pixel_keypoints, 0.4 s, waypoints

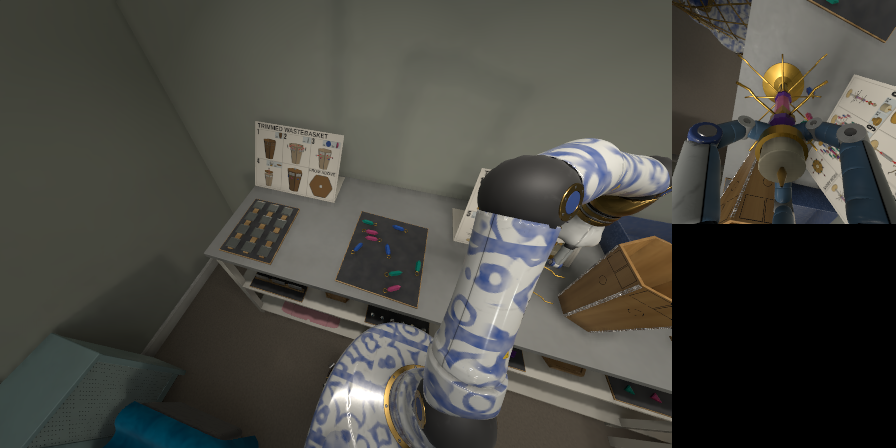R 531 76 586, 0 62 79, 47 -70 55, 19, tips 0 -22 133, 14 7 134, -14 7 134. Base. Head 20 52. Camera 1607, 0 -61 -79

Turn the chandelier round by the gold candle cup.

R738504510700559497700532519t500487507i515510506m485510506 B500500500
